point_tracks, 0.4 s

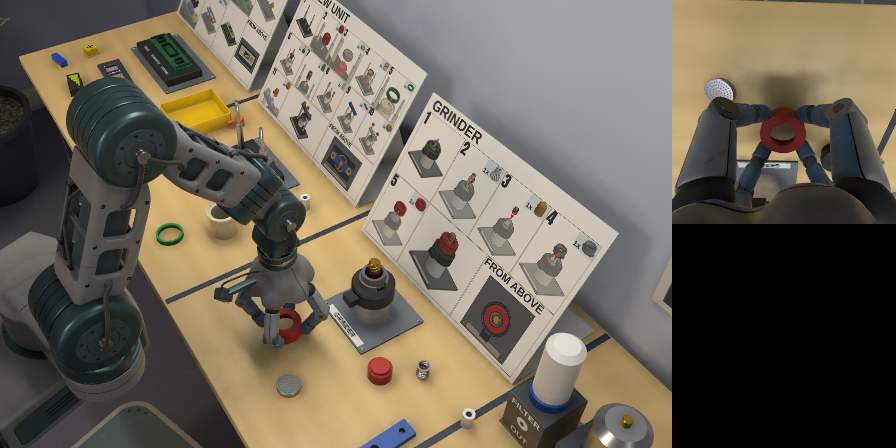R -88 163 1256, 0 71 71, 20 -69 69, 52, tips 0 -36 156, 34 0 157, 0 35 157, -37 0 157. Base. Camera 1845, 0 -71 -71
0: (278.3, 273.6, 1.171)
1: (276.7, 338.6, 1.231)
2: (287.6, 304.8, 1.281)
3: (0.000, -0.036, 0.156)
4: (0.034, 0.000, 0.157)
5: (0.000, 0.035, 0.157)
6: (-0.037, 0.000, 0.157)
base: (0.000, 0.000, 0.000)

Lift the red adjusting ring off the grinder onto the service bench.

0: (278.7, 282.6, 1.185)
1: (278.1, 342.9, 1.250)
2: (286.9, 316.1, 1.289)
3: (0.000, -0.023, 0.152)
4: (0.013, -0.003, 0.149)
5: (-0.002, 0.014, 0.149)
6: (-0.014, -0.003, 0.148)
